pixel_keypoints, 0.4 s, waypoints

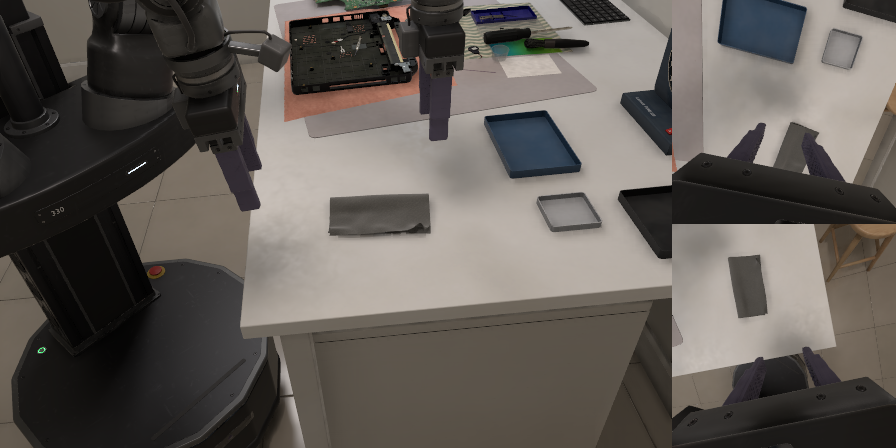R -107 -53 715, 17 67 72, 7 72 -69, 60. L 136 -148 812, 8 75 66, 7 65 -75, 60. Camera 1303, -8 -76 -65

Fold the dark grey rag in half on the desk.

R383313499413402499411467499 L599195510603341507592300507
